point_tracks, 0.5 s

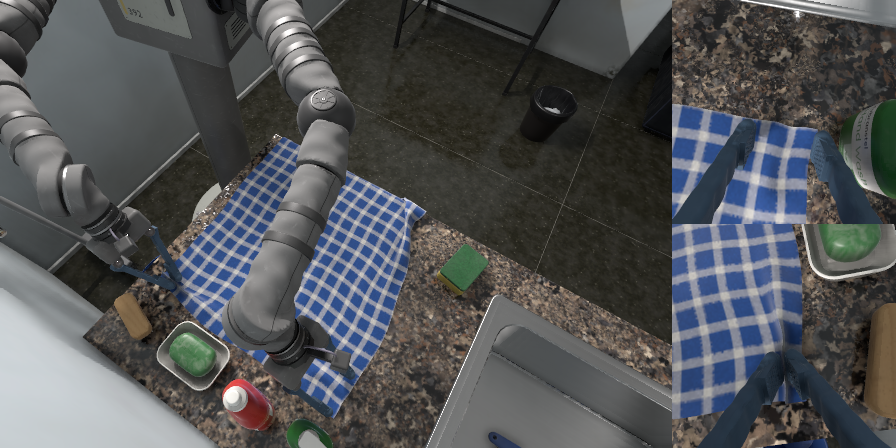R -335 112 784, 39 66 64, -54 73 -42, 3. L -3 290 681, 41 68 61, -55 72 -42, 56. Camera 774, 4 -48 -87
0: (126.5, 240.6, 0.707)
1: (173.8, 273.8, 0.789)
2: (165.8, 282.5, 0.780)
10: (301.6, 356.0, 0.607)
11: (320.9, 407.4, 0.665)
12: (344.7, 368.8, 0.697)

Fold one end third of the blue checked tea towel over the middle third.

0: (126.5, 240.7, 0.707)
1: (174.4, 273.2, 0.790)
2: (165.2, 283.2, 0.779)
10: (300.5, 362.7, 0.619)
11: (319.4, 412.6, 0.678)
12: (344.1, 372.4, 0.710)
